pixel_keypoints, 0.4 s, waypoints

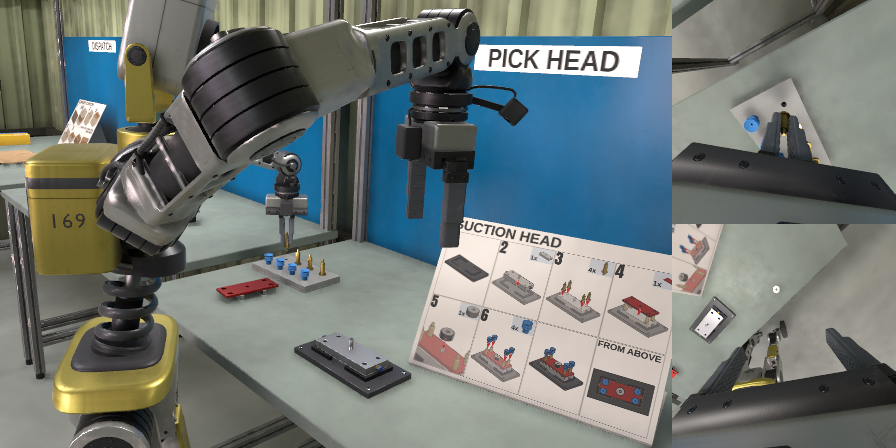R 113 -3 710, -3 96 27, 19 27 -94, 110. L -134 41 1625, -3 96 27, 100 2 5, 10. Base. Camera 563, 3 -96 -27

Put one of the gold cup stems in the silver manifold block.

R601343500 L459445450463512451455512451 B500500500
